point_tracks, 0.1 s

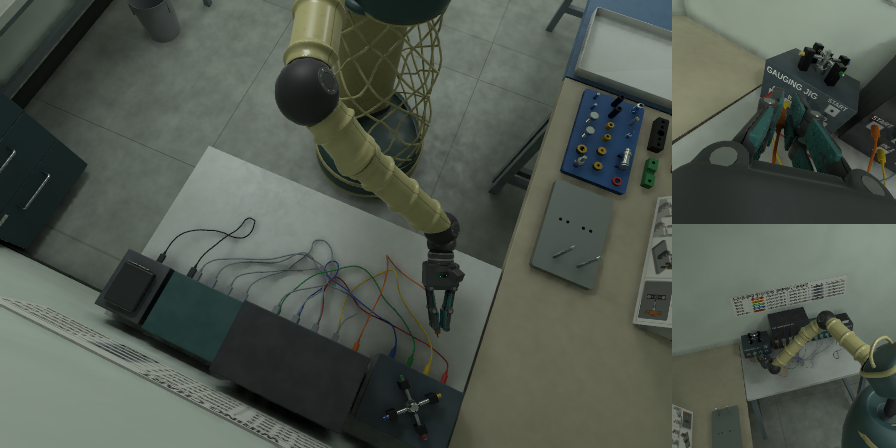R 255 242 1020, -2 100 2, -100 -1 -2, 13. Base. Camera 1175, 2 -32 -95
0: (439.4, 272.3, 1.017)
1: (444.9, 320.8, 1.021)
2: (431.8, 320.7, 1.020)
base: (0.000, 0.000, 0.000)

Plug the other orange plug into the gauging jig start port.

0: (436.6, 272.6, 1.016)
1: (435.3, 321.4, 1.018)
2: (424.5, 319.9, 1.019)
